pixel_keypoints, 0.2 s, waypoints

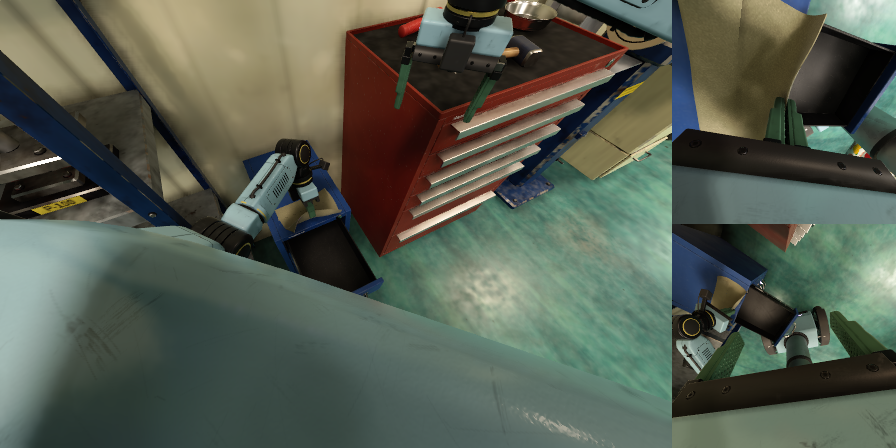R 170 -205 403, 0 50 87, 95 28 -16, 110. L -79 -36 736, 15 70 70, 44 58 -68, 2. Camera 1289, 0 -50 -86

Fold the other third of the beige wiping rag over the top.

L462429516474480507472477499
